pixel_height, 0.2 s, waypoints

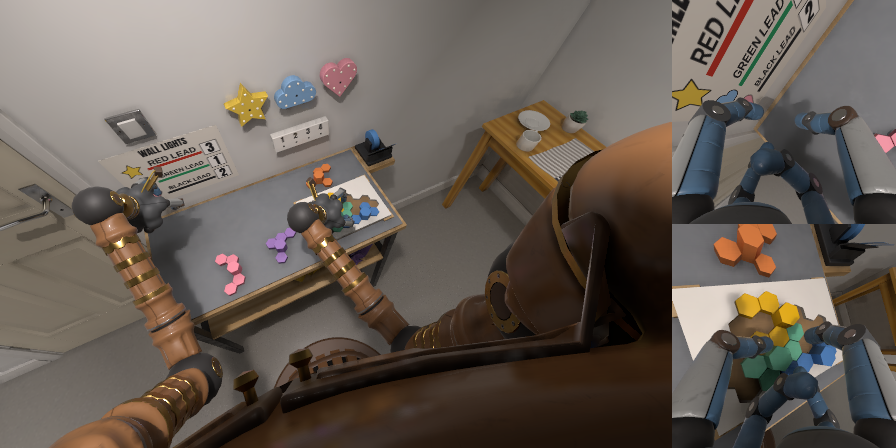R 5 844 530, 32 78 54, 86 0 -51, 50, tips 0 -35 179, 52 0 179, 0 34 179, 26 0 113. L -533 723 467, -16 84 52, 96 0 29, 50, tips 0 35 179, 52 0 179, 0 -35 179, 26 0 113. Base. Camera 915, 0 87 50, 100 0 0

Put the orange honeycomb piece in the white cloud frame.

R335206095499487500499t500500500i501500501m501500500r500500501 L160208193500500500501i500500500m500500500r500500500 B500500500
